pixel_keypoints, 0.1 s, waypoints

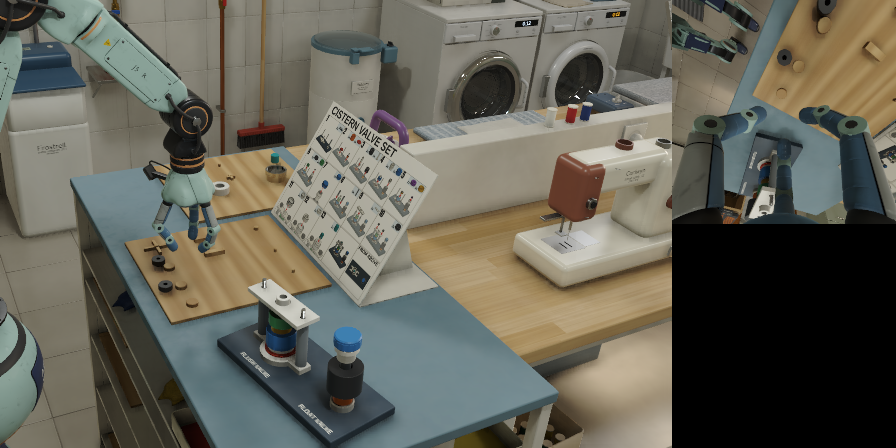R -271 31 1482, -6 88 48, 87 -19 46, 43, tips 0 -31 146, 24 14 145, -25 15 145. Base. Camera 902, 6 -87 -48

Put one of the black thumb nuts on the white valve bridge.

R334447527322535527350525525t500503500i499499501m502499501 B500500500
